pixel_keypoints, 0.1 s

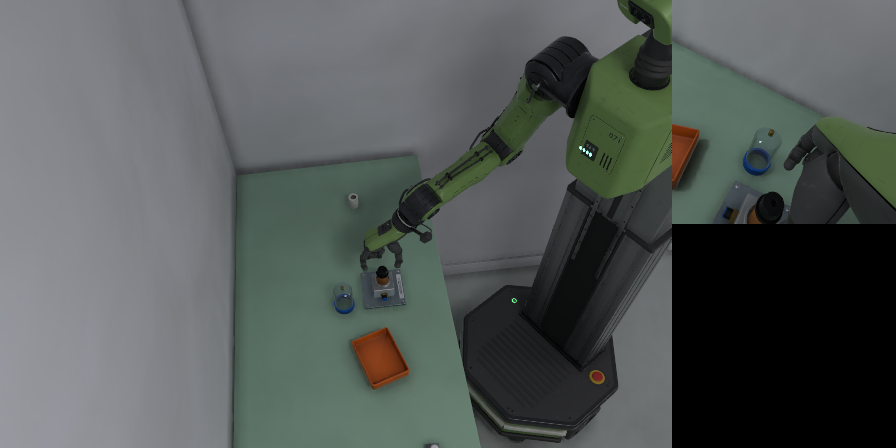R 115 105 1589, 7 71 70, -100 7 3, 45, tips 15 6 124, 15 88 125, 6 44 74, -10 40 66. Camera 1478, -7 -58 -81

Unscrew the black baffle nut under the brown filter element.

R544512515559564509531565511t500500500i500500500m500500500r500500500
